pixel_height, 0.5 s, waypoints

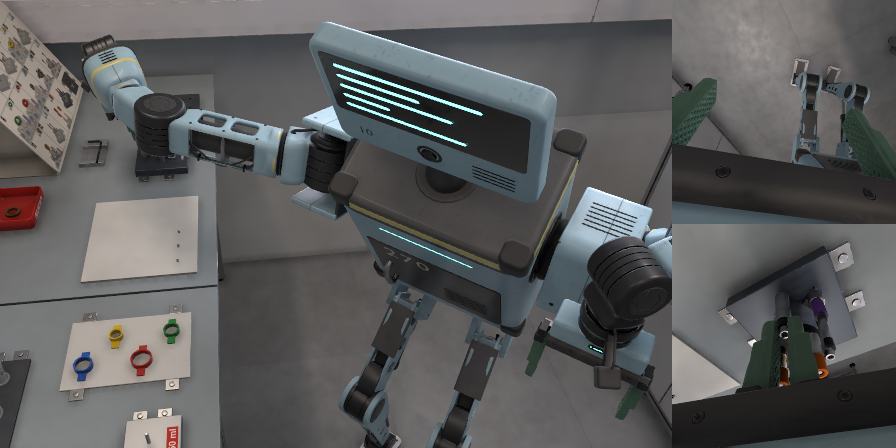R -451 867 1290, 21 98 -2, 12 -1 99, 9. L 340 707 484, 0 100 0, -85 0 53, 110. Base. Camera 951, 2 66 75, 100 -3 0

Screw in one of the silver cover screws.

R137133085500463500515 L576385244 B500500500
